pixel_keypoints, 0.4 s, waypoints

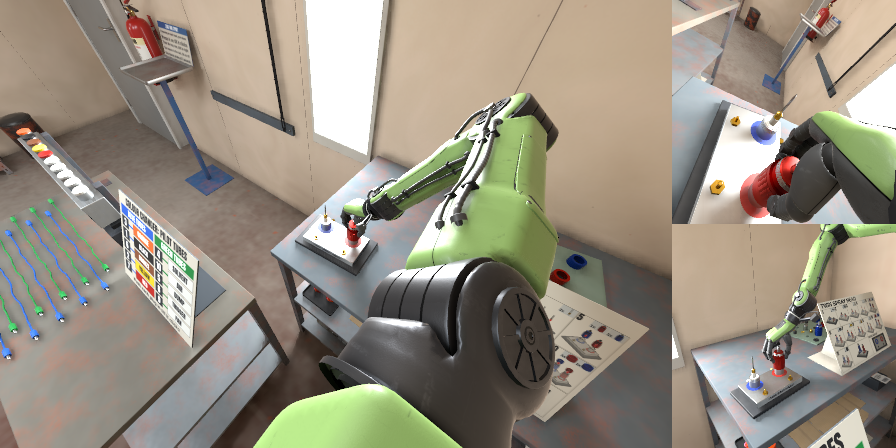R 56 14 831, 1 63 78, -58 -63 52, 37, tips 14 20 124, 25 71 125, 6 72 125, -10 42 56. Base. Head -52 50. Camera 1585, 0 -64 -77

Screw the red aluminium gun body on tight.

R520466500520513502514498496t504519496i498492498m499492497r500501500 B500500500
